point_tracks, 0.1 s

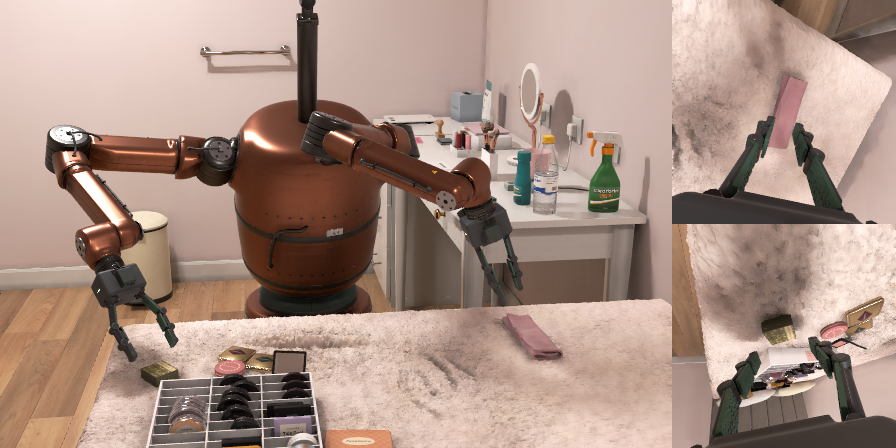R -384 251 1733, 52 79 -32, 72 -21 66, 85. L 383 135 1866, 37 87 32, 92 -40 1, 34. Camera 807, -1 -96 -29
0: (124.6, 296.4, 1.772)
1: (127.9, 351.6, 1.699)
2: (171.6, 336.1, 1.768)
10: (489.4, 236.9, 1.827)
11: (517.1, 278.6, 1.866)
12: (495.1, 288.1, 1.866)

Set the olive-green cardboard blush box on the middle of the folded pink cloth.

0: (127.8, 309.0, 1.773)
1: (132.6, 364.2, 1.701)
2: (174.0, 348.9, 1.767)
10: (506.0, 222.4, 1.852)
11: (529.6, 266.2, 1.891)
12: (507.4, 273.9, 1.890)
